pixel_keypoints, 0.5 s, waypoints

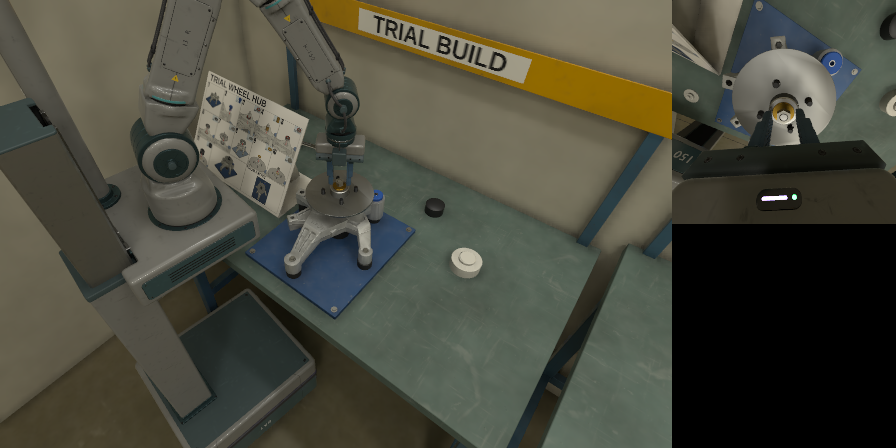R 10 -112 1024, -1 68 74, 100 7 -5, 33. Base. Camera 882, 1 -68 -73

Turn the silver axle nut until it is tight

R504373501498440486507425514
